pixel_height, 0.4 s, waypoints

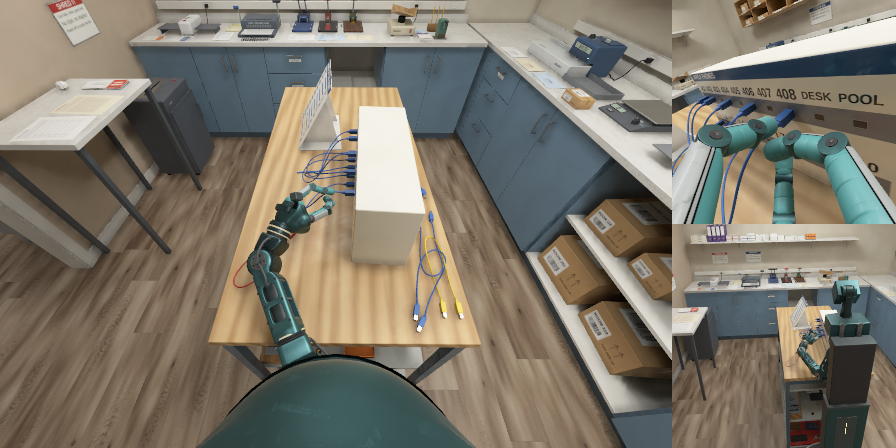R -11 495 505, 80 6 60, 39 72 -58, 20, tips 0 -16 152, -9 -5 134, -24 14 152. Base. Head 0 50. Camera 667, 0 77 64, 100 0 0

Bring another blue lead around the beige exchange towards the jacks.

R326196196500500500499t500500500i500500500m500500500 B500500500
